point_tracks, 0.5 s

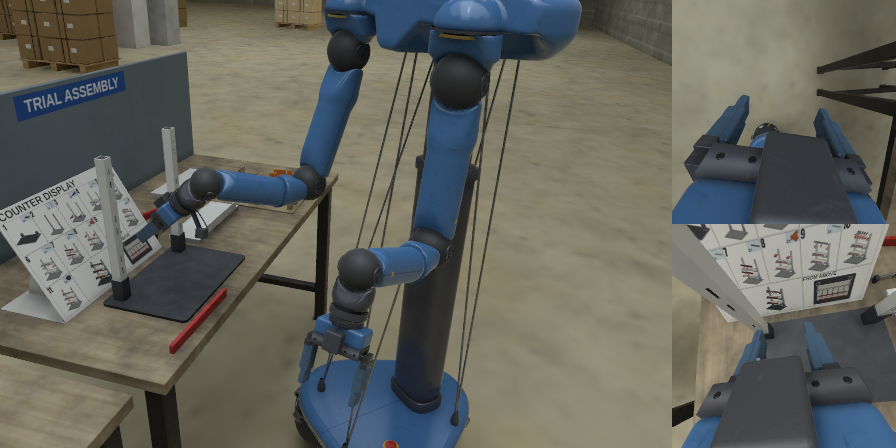R -472 17 1361, -74 50 44, 25 -40 88, 55. L -12 294 970, -24 96 14, -87 -28 41, 94. Base. Camera 1537, 4 -90 -42
0: (178.0, 205.4, 1.308)
1: (140.5, 236.0, 1.328)
2: (157.0, 223.9, 1.394)
10: (344.4, 323.4, 0.954)
11: (301.5, 373.0, 0.994)
12: (356.1, 398.4, 0.947)
base: (0.000, 0.000, 0.000)

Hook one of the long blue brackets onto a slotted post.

0: (202.8, 189.2, 1.422)
1: (171.1, 220.9, 1.444)
2: (185.2, 210.4, 1.510)
10: (344.2, 323.0, 0.954)
11: (301.4, 372.7, 0.994)
12: (355.9, 397.9, 0.947)
